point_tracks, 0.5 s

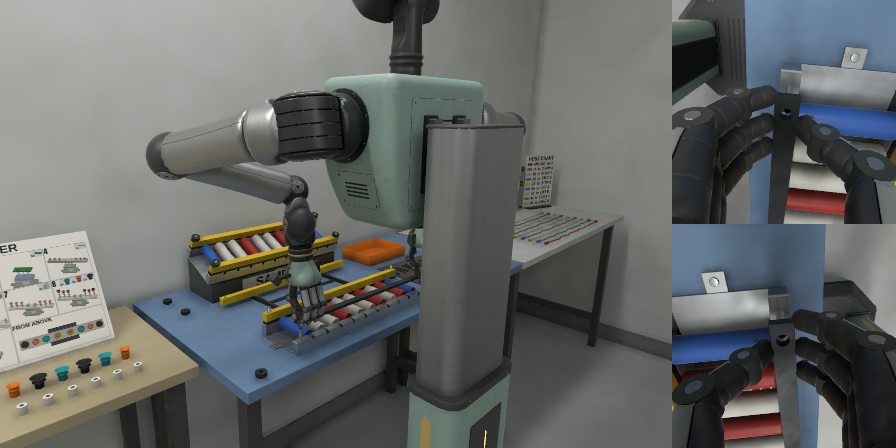R 269 152 1450, 4 98 19, 69 11 -72, 13, tips 0 -16 145, 23 15 147, 0 15 146, -23 14 147. L -78 226 1127, 4 98 19, -69 -11 72, 13, tips 0 17 145, 23 -14 147, 0 -14 147, -23 -14 147. Base. Camera 579, 0 -97 -23
0: (420.5, 234.0, 1.427)
1: (416.3, 270.3, 1.461)
2: (425.0, 272.2, 1.438)
3: (0.000, -0.016, 0.145)
4: (0.023, 0.015, 0.147)
5: (0.000, 0.015, 0.146)
6: (-0.023, 0.014, 0.147)
10: (300.6, 268.3, 1.105)
11: (298.9, 313.8, 1.139)
12: (307.5, 317.3, 1.116)
13: (0.000, 0.017, 0.145)
14: (0.023, -0.014, 0.147)
15: (0.000, -0.014, 0.147)
16: (-0.023, -0.014, 0.147)
base: (0.000, 0.000, 0.000)

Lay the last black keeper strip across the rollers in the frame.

0: (420.7, 238.0, 1.430)
1: (418.1, 274.5, 1.461)
2: (423.5, 275.7, 1.446)
3: (0.000, -0.003, 0.140)
4: (0.023, 0.008, 0.145)
5: (0.000, 0.009, 0.144)
6: (-0.023, 0.007, 0.144)
10: (300.7, 273.3, 1.108)
11: (300.5, 319.2, 1.138)
12: (305.8, 321.4, 1.123)
13: (0.000, 0.003, 0.139)
14: (0.023, -0.009, 0.145)
15: (0.000, -0.009, 0.145)
16: (-0.023, -0.006, 0.144)
